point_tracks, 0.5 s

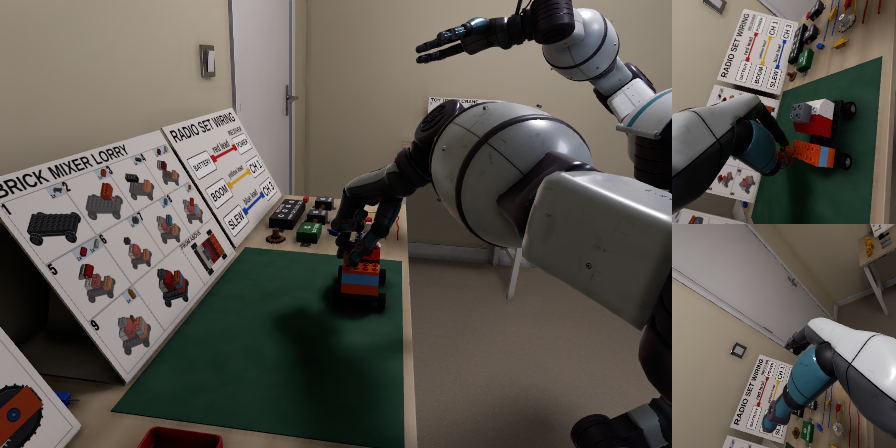R 225 -416 1028, -96 26 -9, -13 -14 98, 119, tips 21 -14 152, 30 130 154, 6 130 155. L 23 47 749, -39 92 8, 63 33 -70, 1, tips 22 -44 153, 25 -74 154, 9 -56 79. Base. Camera 414, 4 -94 -35
0: (480.1, 32.5, 1.038)
1: (442.9, 35.7, 0.959)
2: (422.3, 51.1, 1.096)
3: (0.021, -0.014, 0.152)
4: (0.030, 0.130, 0.154)
5: (0.006, 0.130, 0.155)
10: (376.3, 185.1, 0.739)
11: (352.4, 252.9, 0.742)
12: (344.4, 248.4, 0.756)
13: (0.022, -0.044, 0.153)
14: (0.025, -0.074, 0.154)
15: (0.009, -0.056, 0.079)
base: (0.000, 0.000, 0.000)

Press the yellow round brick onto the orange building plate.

0: (480.1, 32.5, 1.038)
1: (442.8, 35.7, 0.959)
2: (422.3, 51.2, 1.096)
10: (376.8, 189.6, 0.739)
11: (351.7, 256.9, 0.743)
12: (344.1, 252.3, 0.757)
13: (0.024, -0.057, 0.149)
14: (0.027, -0.061, 0.150)
15: (0.009, -0.055, 0.080)
